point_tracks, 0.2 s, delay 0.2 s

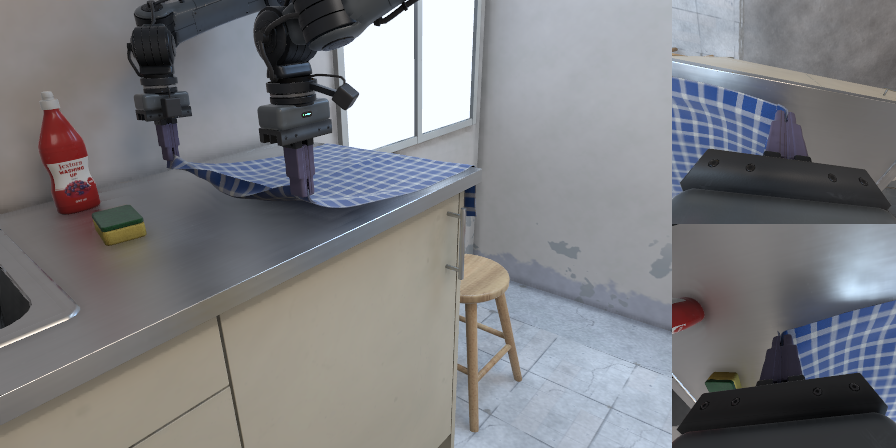R -341 -144 976, 4 94 34, 71 -26 65, 3. L -50 -55 698, 7 92 38, -70 31 -64, 2. Base. Camera 1203, -7 -92 -38
0: (160.3, 93.0, 0.935)
1: (164.5, 154.0, 0.968)
2: (174.9, 152.1, 0.983)
10: (292.8, 103.0, 0.653)
11: (295.4, 187.8, 0.691)
12: (306.7, 183.8, 0.705)
base: (0.000, 0.000, 0.000)

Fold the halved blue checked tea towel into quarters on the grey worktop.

0: (150.3, 114.3, 0.929)
1: (145.2, 175.1, 0.949)
2: (157.3, 174.5, 0.967)
10: (268.3, 137.7, 0.637)
11: (272.8, 222.4, 0.675)
12: (283.6, 218.2, 0.688)
